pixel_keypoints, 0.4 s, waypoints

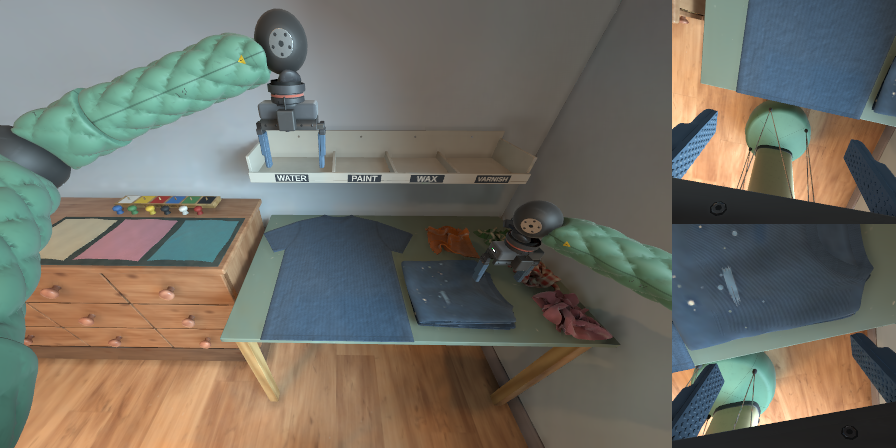R 471 154 652, 0 79 61, 100 1 -1, 110. L -93 -143 510, 0 79 61, 100 1 -1, 110. Base. Head 1 37. Camera 1502, 0 -79 -61

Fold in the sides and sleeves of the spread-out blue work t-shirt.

R682533500638578500683578500 L455316496490405497432404496 B556499498
